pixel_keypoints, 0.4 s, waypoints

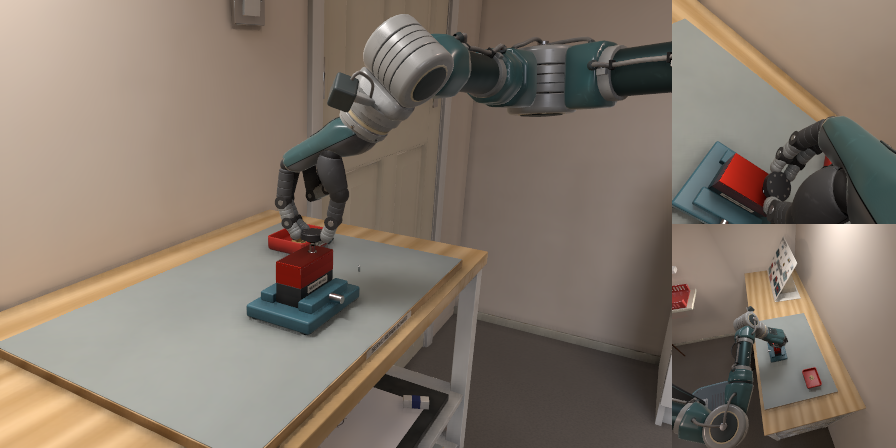R -28 6 674, -2 95 30, -86 -16 48, 22, tips 15 28 124, 25 64 125, 6 65 125, -10 42 56, -22 42 51. Base. Camera 318, 2 -95 -30

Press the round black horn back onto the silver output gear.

R477362504485514509467509498t503520494i497489497m500491497r500501500l501500500 B500500500
